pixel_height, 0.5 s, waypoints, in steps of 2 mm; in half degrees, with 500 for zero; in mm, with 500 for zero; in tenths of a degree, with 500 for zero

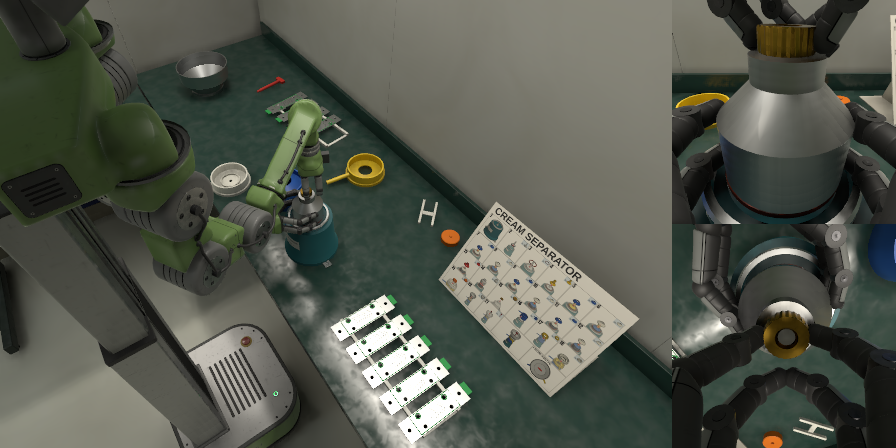R -87 884 862, 0 100 0, -13 0 99, 26, tips 18 -19 147, 18 23 147, -18 6 146, -18 -4 146. L -109 958 859, 89 10 44, 44 -1 -90, 82, tips 18 48 147, 18 -49 146, -18 -48 147, -18 48 147. Base. Camera 1919, -2 77 64, 100 2 0

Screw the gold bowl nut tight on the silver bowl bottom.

R311190518500537501485t500517493i500479493m500483491r500518490 L306208480501500500485t500486500i500530497m500528497r500471497 B500500500
